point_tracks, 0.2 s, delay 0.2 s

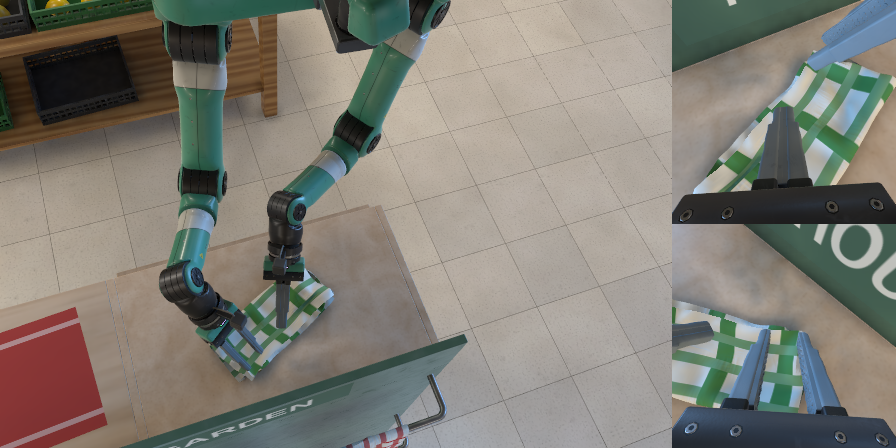R -169 264 1305, 43 66 62, -55 73 -40, 30. L -113 202 1355, -7 96 29, -100 -5 -6, 0. Base. Camera 2488, 8 -45 -89
0: (217.8, 321.1, 1.231)
1: (257.6, 345.5, 1.315)
2: (242.4, 365.8, 1.295)
10: (283.1, 266.3, 1.321)
11: (275.7, 320.4, 1.355)
12: (285.4, 320.8, 1.356)
base: (0.000, 0.000, 0.000)

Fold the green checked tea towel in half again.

0: (219.8, 324.1, 1.235)
1: (258.3, 351.9, 1.315)
2: (240.9, 371.1, 1.295)
10: (280.0, 275.0, 1.338)
11: (272.6, 328.0, 1.373)
12: (282.2, 328.4, 1.374)
